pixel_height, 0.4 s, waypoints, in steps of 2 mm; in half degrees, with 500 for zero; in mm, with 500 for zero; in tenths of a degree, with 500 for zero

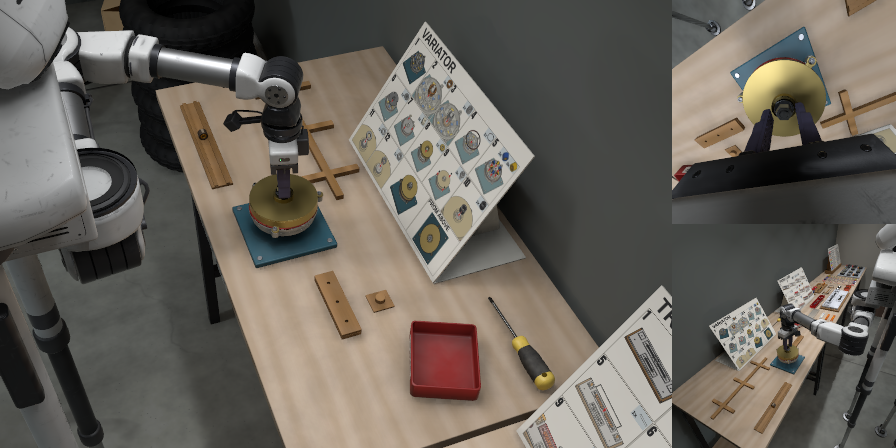R -69 1023 1091, 0 100 0, -11 0 99, 32. Base. Camera 1982, 2 72 70, 100 -3 0

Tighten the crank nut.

R282182480500391500500
